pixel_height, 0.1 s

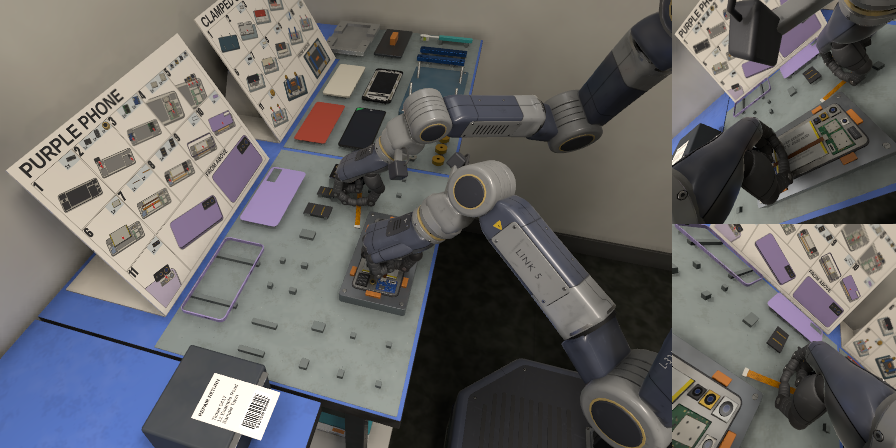R 23 638 689, 0 100 0, -97 0 26, 0, tips 17 40 105, 20 51 107, 7 45 64, -10 42 57, -22 42 52. L 69 614 507, 0 100 0, 98 0 -21, 0, tips 18 -40 106, 19 -50 107, 7 -44 64, -10 -43 57, -22 -41 52. Base. Camera 636, -2 71 71, 100 3 0

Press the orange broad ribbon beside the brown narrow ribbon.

R355205000t500503499i500497498m500500500r500500500l501499500 L386270018t500496498i501503498m500500500r500500500l501501501 B500500500
